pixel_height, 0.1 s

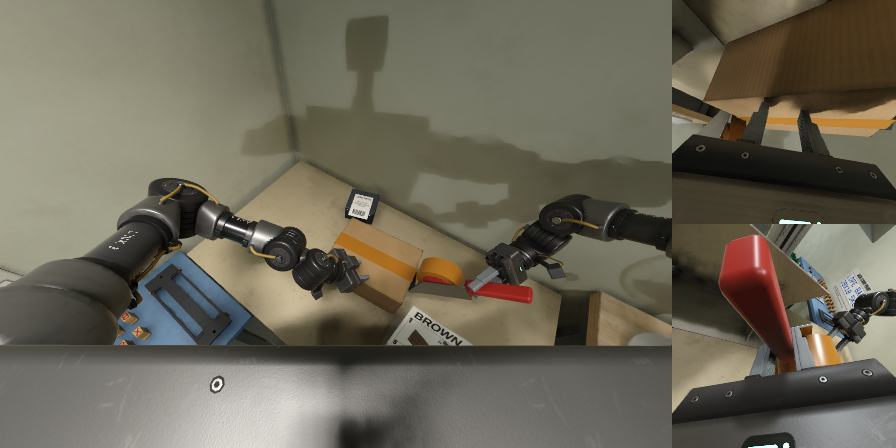R 347 552 176, -79 37 -49, -56 -76 32, 22. L 76 634 261, 62 73 29, -42 0 91, 40. Base. Head 0 56. Camera 784, 0 83 56, 100 0 0

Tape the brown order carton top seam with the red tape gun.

R468282242495500492478 L360270142499500501500 B500500500 E501500
